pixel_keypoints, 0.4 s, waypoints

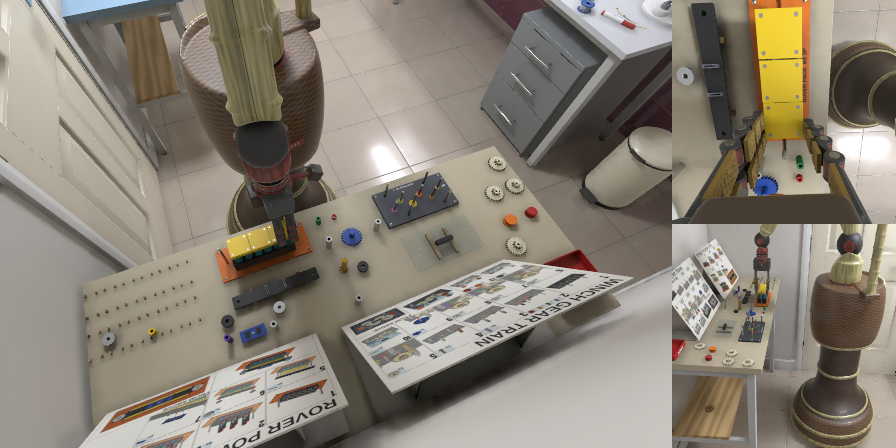R -117 7 778, -2 48 88, -38 -81 44, 45. Base. Camera 774, 2 -48 -88

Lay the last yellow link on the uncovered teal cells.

R439459500452526496441482504 B500500500
